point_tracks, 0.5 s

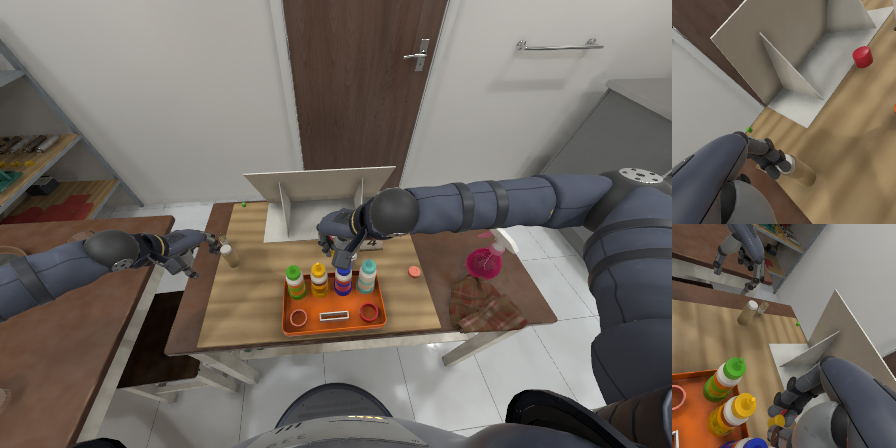R -3 63 551, 0 63 77, -77 -50 41, 4, tips 15 37 124, 24 56 126, 6 55 125, -10 43 56, -22 42 51. L -338 98 630, -1 64 77, -31 73 -61, 60, tips 15 -10 125, 23 -84 125, 6 -84 125, -10 -41 66, -21 -39 59. Base. Camera 701, 0 -64 -77
0: (333.4, 216.2, 0.458)
1: (337.6, 254.0, 0.546)
2: (329.5, 248.2, 0.556)
3: (0.015, 0.037, 0.124)
4: (0.024, 0.056, 0.126)
5: (0.006, 0.055, 0.125)
6: (-0.010, 0.043, 0.056)
7: (-0.022, 0.042, 0.051)
10: (181.4, 232.6, 0.537)
11: (193.4, 274.2, 0.605)
12: (213.1, 248.7, 0.654)
13: (0.015, -0.010, 0.125)
14: (0.023, -0.084, 0.125)
15: (0.006, -0.084, 0.125)
16: (-0.010, -0.041, 0.066)
17: (-0.021, -0.039, 0.059)
base: (0.000, 0.000, 0.000)

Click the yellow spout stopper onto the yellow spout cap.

0: (313.1, 222.6, 0.489)
1: (319.6, 256.9, 0.578)
2: (313.4, 252.4, 0.586)
3: (0.017, 0.048, 0.121)
4: (0.023, 0.048, 0.123)
5: (0.006, 0.051, 0.123)
7: (-0.021, 0.041, 0.052)
10: (181.3, 232.7, 0.537)
11: (193.4, 274.3, 0.606)
12: (213.2, 248.7, 0.654)
13: (0.015, -0.009, 0.125)
16: (-0.010, -0.041, 0.065)
